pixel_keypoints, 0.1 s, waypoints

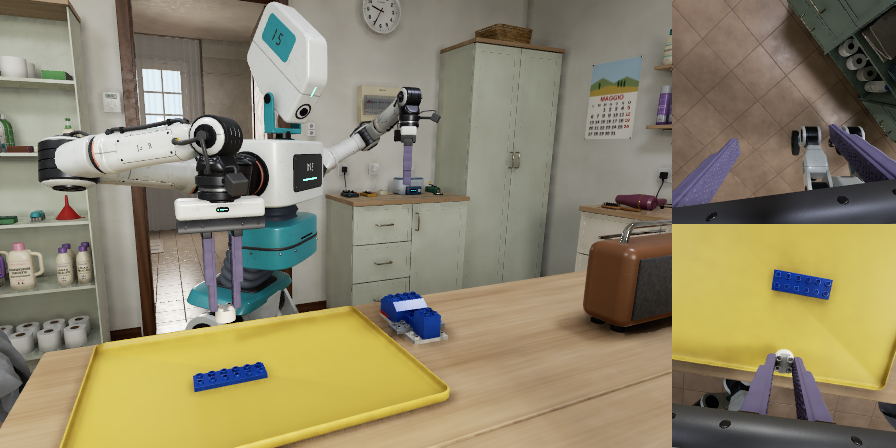R -179 124 659, 0 98 18, -92 7 -39, 25. L 232 -146 1339, -1 98 18, -17 17 -97, 128. Base. Camera 315, 1 -98 -18

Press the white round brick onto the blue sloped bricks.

R388472494398582487384584502 L571376500 B501500500
